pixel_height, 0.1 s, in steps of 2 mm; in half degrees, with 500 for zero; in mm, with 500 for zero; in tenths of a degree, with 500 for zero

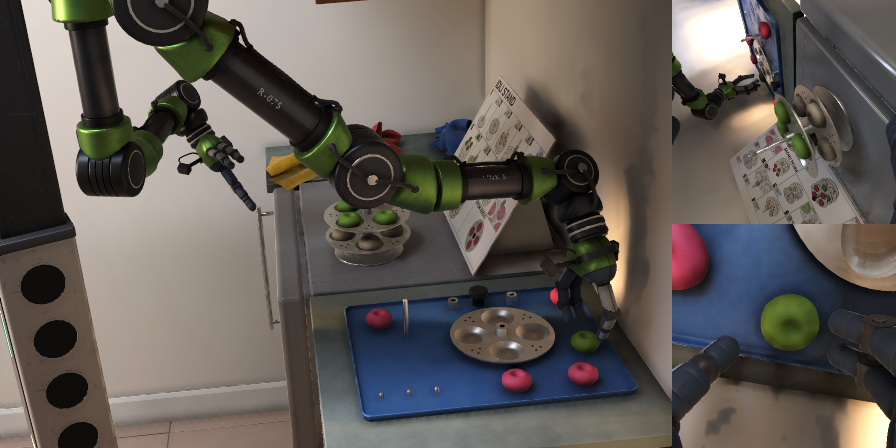R 351 795 1274, 0 100 1, -38 -1 92, 55, tips 0 -37 146, 12 36 147, -12 35 147. L -240 718 1756, 57 35 -74, 9 87 48, 126, tips 0 75 145, 12 -74 147, -12 -74 147. Base. Camera 1704, -3 42 91, 100 7 0

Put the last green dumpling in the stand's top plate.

R586332443500500500501t500500500i500500500m500500500 L241182493500500500500 B500500500
